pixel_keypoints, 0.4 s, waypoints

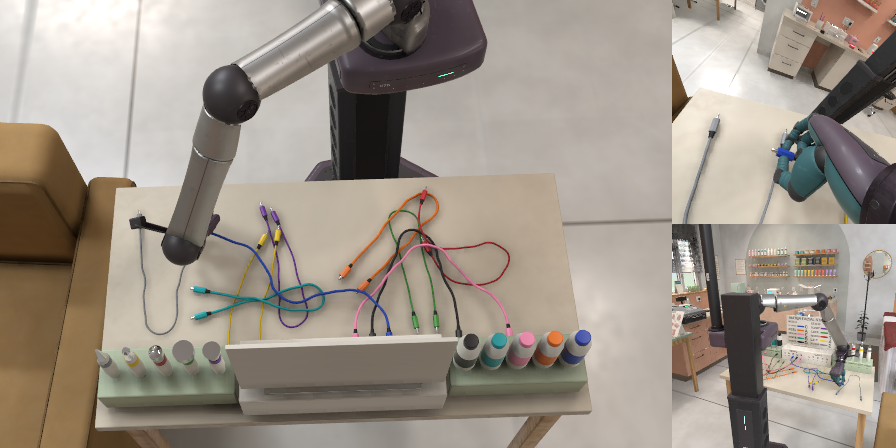R -319 16 1946, -21 37 90, 28 -86 42, 1, tips 18 35 105, 19 57 108, 7 45 62, -10 43 56, -22 42 51. Base. Camera 2581, -1 -44 -90

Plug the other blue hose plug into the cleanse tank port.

R392450425384496428384486427t502518490i504481487m500500500r500500500l500500500
